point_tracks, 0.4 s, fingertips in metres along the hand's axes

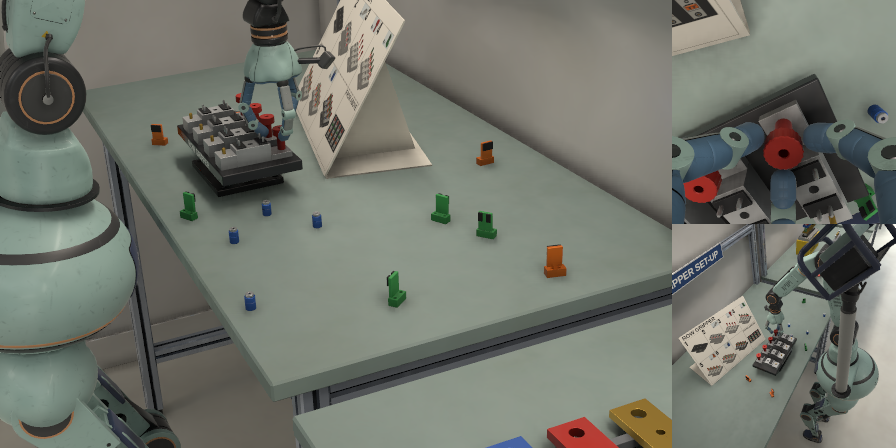R -97 -160 1773, 6 90 43, -56 39 -74, 31, tips 0 -24 146, 20 12 146, -21 11 146. Base. Camera 724, -6 -90 -43
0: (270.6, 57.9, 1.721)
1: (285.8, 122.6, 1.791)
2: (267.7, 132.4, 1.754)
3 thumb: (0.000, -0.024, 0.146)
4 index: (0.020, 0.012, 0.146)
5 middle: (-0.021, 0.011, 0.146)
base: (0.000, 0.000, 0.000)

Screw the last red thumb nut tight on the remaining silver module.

0: (266.5, 58.4, 1.720)
1: (271.3, 122.9, 1.795)
2: (275.9, 133.3, 1.747)
3 thumb: (0.000, -0.024, 0.147)
4 index: (0.021, 0.012, 0.147)
5 middle: (-0.022, 0.014, 0.147)
